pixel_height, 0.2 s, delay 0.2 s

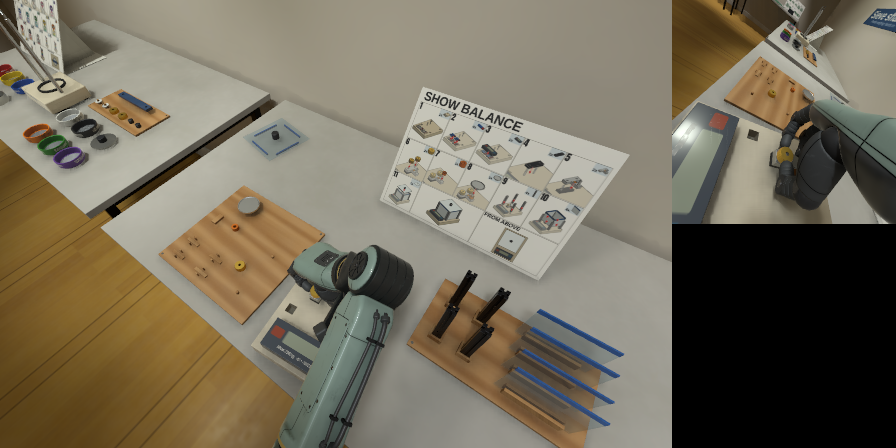R -55 611 290, -3 100 3, -67 -4 74, 6, tips 16 38 128, 29 74 131, 8 53 87, -13 50 78. Base. Camera 661, -2 79 61, 100 3 0

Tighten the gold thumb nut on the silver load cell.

R316291051500500500503t508496500i494502500m500500499r500500500 B500500500
